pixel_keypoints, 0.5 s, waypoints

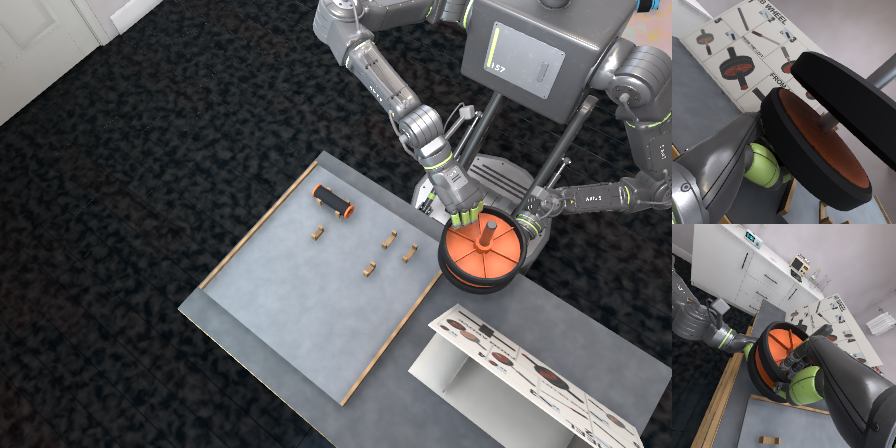R 267 -26 1069, 18 50 85, 60 63 -50, 4, tips 15 35 125, 21 57 125, 4 52 125, -12 53 120, -27 63 109. L 310 93 1143, -95 28 14, -19 -86 47, 26, tips 15 -25 124, 21 -65 125, 4 -66 125, -13 -65 121, -28 -63 109. Base. Camera 1156, -8 -44 -89

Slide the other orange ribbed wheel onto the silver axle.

R627436512622481509628489512t498513496i500493497m501494497r501499499l500500500 L690538501635551497639569503t503467488i499518494m501511496r501504499l500500500 B500501500
